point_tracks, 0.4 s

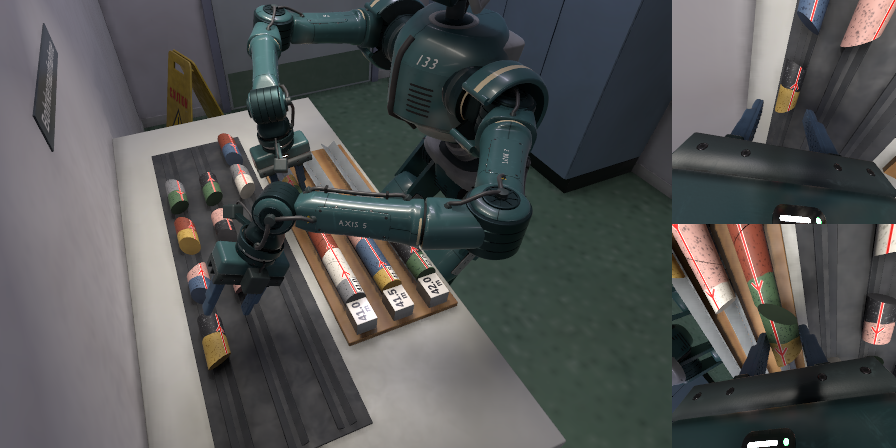R -97 -74 978, 13 68 72, -91 37 -18, 41. L -176 134 749, -45 76 48, 81 11 58, 56. Base. Camera 732, -1 -72 -70
0: (277.4, 143.3, 0.892)
1: (303.0, 183.4, 0.984)
2: (276.4, 193.6, 0.973)
10: (254.0, 252.0, 0.691)
11: (248.7, 305.3, 0.771)
12: (204.7, 305.2, 0.726)
base: (0.000, 0.000, 0.000)

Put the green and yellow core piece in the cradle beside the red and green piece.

0: (279.3, 144.5, 0.912)
1: (309.0, 179.6, 1.004)
2: (288.2, 190.6, 1.000)
10: (254.1, 251.9, 0.691)
11: (248.8, 305.3, 0.771)
12: (204.8, 305.1, 0.726)
